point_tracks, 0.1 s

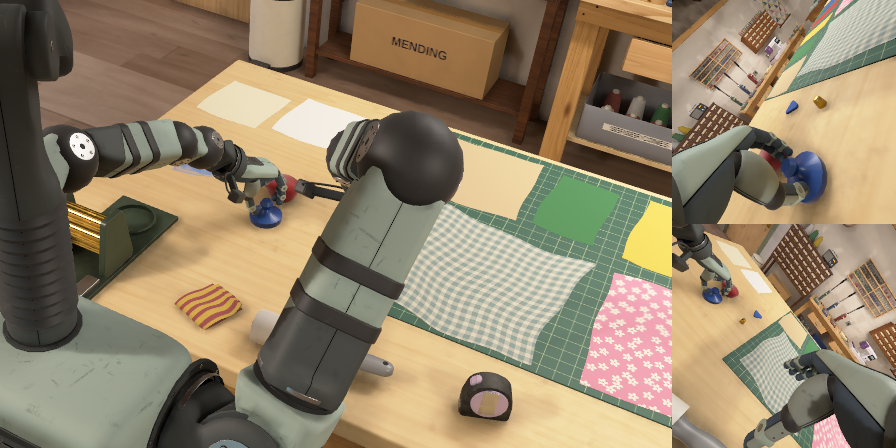R 54 26 1216, -9 79 61, 43 -52 74, 81, tips 13 -10 103, 18 89 104, 3 90 105, -11 90 102. L -125 -36 1552, 5 72 70, -77 47 -43, 35, tips 12 -15 104, 19 -63 106, 5 -64 105, -8 -33 56. Camera 967, 9 -79 -61
0: (384.3, 171.2, 1.142)
1: (358.7, 261.4, 1.179)
2: (387.4, 223.0, 1.253)
3: (0.013, -0.010, 0.103)
4: (0.018, 0.089, 0.104)
5: (0.003, 0.090, 0.105)
6: (-0.011, 0.090, 0.102)
10: (257.8, 151.0, 1.469)
11: (252.5, 210.1, 1.540)
12: (277.4, 195.9, 1.564)
13: (0.012, -0.015, 0.104)
14: (0.019, -0.063, 0.106)
15: (0.005, -0.064, 0.105)
16: (-0.008, -0.033, 0.056)

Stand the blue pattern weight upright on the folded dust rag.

0: (384.1, 171.2, 1.143)
1: (358.6, 261.4, 1.179)
2: (387.3, 222.9, 1.253)
10: (257.9, 151.2, 1.469)
11: (253.1, 209.9, 1.541)
12: (276.9, 196.3, 1.564)
13: (0.013, -0.016, 0.104)
14: (0.019, -0.059, 0.105)
15: (0.005, -0.062, 0.105)
16: (-0.008, -0.034, 0.056)
